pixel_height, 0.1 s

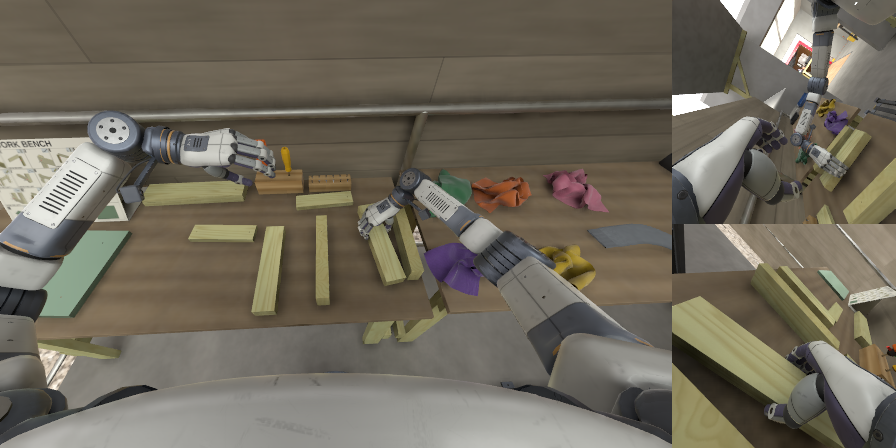R 140 644 462, 0 100 0, -96 0 -29, 57, tips 18 11 125, 20 83 125, 4 82 125, -13 81 121, -28 87 110. L -168 317 377, 56 78 28, -83 53 18, 59, tips 15 -10 124, 21 -84 125, 4 -84 125, -12 -85 122, -26 -83 111. Base. Head 0 52. Camera 683, 0 79 62, 100 0 0

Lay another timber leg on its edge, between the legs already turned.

R376224086500500501485t503552481i500468493m501481495r500493499l500499500 L257176366500500500499t500500501i500500500m500500500l499497498 B500500500 E499500
